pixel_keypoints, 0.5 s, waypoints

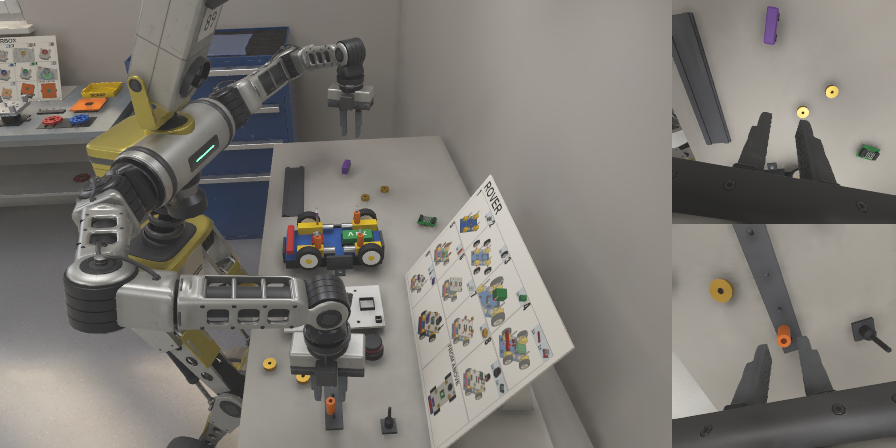R -10 275 795, 2 80 60, 100 2 -6, 28. L 41 -248 1302, 3 81 59, 96 15 -25, 26. Base. Camera 753, -3 -81 -59

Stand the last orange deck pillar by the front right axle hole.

R492692524480761522509761522 L514296500 B500500500
